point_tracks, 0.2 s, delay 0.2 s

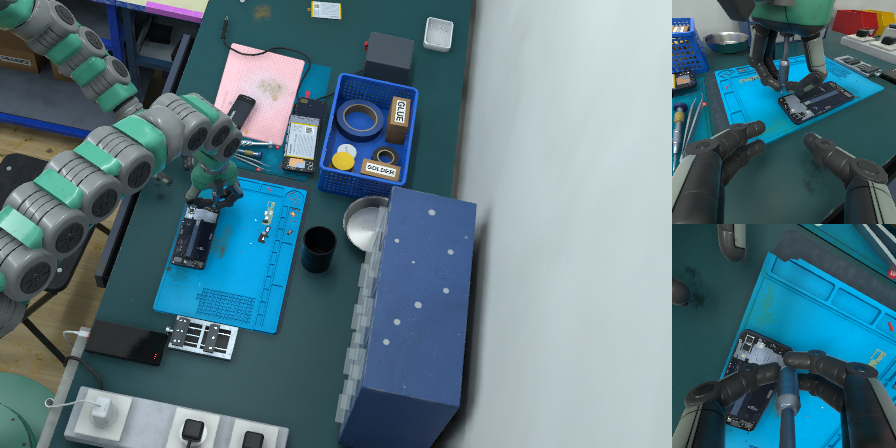R -260 -42 1762, -13 52 84, 94 -22 28, 1, tips 0 -11 130, 12 8 130, -12 8 131. L -344 -114 1779, 59 78 21, -64 61 -47, 40, tips 0 29 145, 12 -28 146, -12 -28 147. Camera 1531, 13 -53 -84
0: (213.3, 170.6, 1.661)
1: (208.2, 204.2, 1.759)
2: (218.1, 202.0, 1.765)
3: (0.000, -0.011, 0.130)
4: (0.012, 0.008, 0.130)
5: (-0.012, 0.008, 0.131)
10: (140.2, 125.3, 1.754)
11: (165.4, 178.2, 1.765)
12: (185.7, 162.2, 1.793)
13: (0.000, 0.029, 0.145)
14: (0.012, -0.028, 0.146)
15: (-0.012, -0.028, 0.147)

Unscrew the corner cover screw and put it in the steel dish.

0: (215.1, 173.2, 1.662)
1: (211.6, 208.6, 1.758)
2: (217.7, 202.7, 1.768)
3: (0.000, -0.008, 0.128)
4: (0.012, 0.007, 0.129)
5: (-0.012, 0.006, 0.130)
10: (140.2, 125.3, 1.754)
11: (165.4, 178.2, 1.765)
12: (185.7, 162.2, 1.794)
